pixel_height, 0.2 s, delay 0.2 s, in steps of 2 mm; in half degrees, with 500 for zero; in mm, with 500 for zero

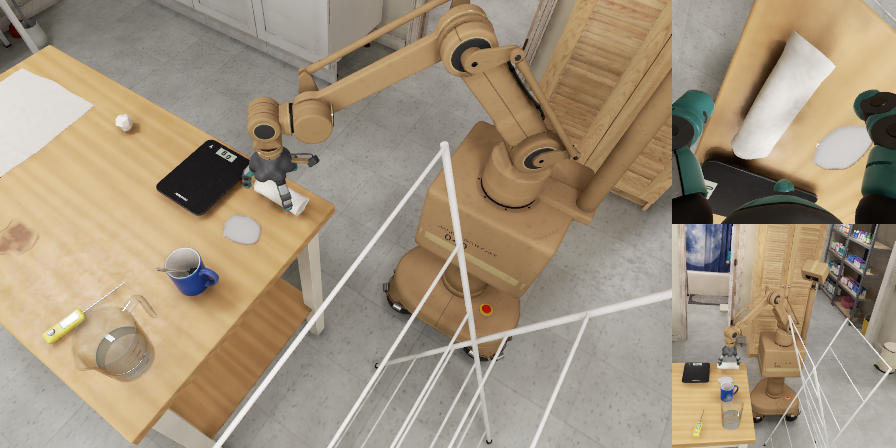R -153 917 725, 0 100 0, -55 0 -83, 122, tips 0 -71 120, 61 35 120, -62 36 121. Camera 1855, 0 84 55, 100 0 0

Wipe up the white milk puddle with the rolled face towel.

R276191452500500500469t500517499i485491499m514492499
